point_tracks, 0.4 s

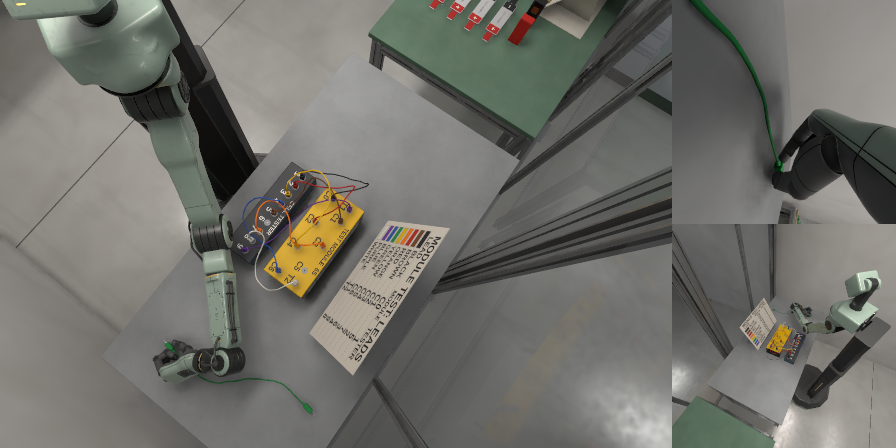R -494 376 1219, -60 -36 72, -67 71 -21, 6, tips 18 38 148, 21 74 150, 8 52 90, -14 48 80. Base. Camera 1289, 0 -22 -98
0: (183.2, 373.7, 1.133)
1: (173.2, 345.3, 1.222)
2: (166.6, 352.0, 1.216)
3: (0.018, 0.038, 0.148)
4: (0.021, 0.074, 0.150)
5: (0.008, 0.052, 0.090)
6: (-0.014, 0.048, 0.080)
base: (0.000, 0.000, 0.000)

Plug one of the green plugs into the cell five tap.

0: (183.3, 373.7, 1.134)
1: (172.5, 346.1, 1.221)
2: (167.4, 351.2, 1.217)
3: (0.020, 0.044, 0.148)
4: (0.022, 0.065, 0.150)
5: (0.008, 0.053, 0.089)
